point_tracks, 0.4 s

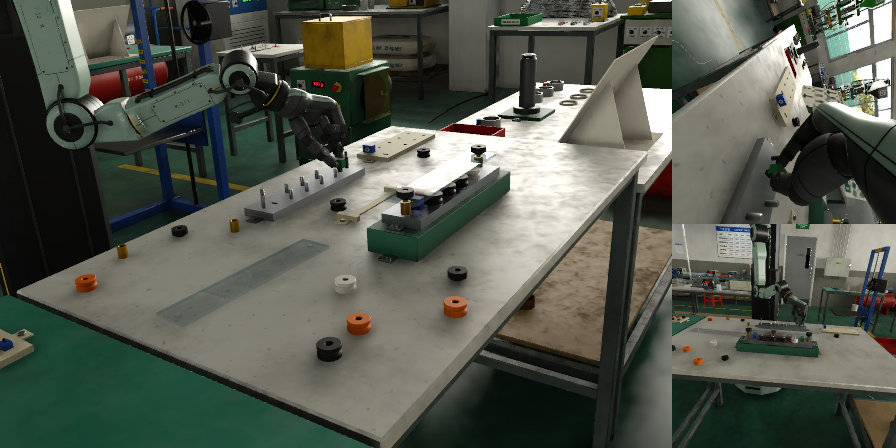R -2 -141 1404, 52 86 4, 63 -41 66, 1, tips 20 41 148, 22 68 150, 8 54 76, -14 52 67. Base. Camera 435, -6 -93 -37
0: (304.2, 106.2, 1.399)
1: (330.7, 157.5, 1.397)
2: (337.0, 154.1, 1.411)
3: (0.020, 0.041, 0.148)
4: (0.022, 0.068, 0.150)
5: (0.008, 0.054, 0.076)
6: (-0.014, 0.052, 0.067)
base: (0.000, 0.000, 0.000)

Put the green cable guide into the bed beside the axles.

0: (304.3, 108.0, 1.399)
1: (330.9, 159.2, 1.398)
2: (337.0, 155.9, 1.411)
3: (0.021, 0.059, 0.141)
4: (0.025, 0.051, 0.143)
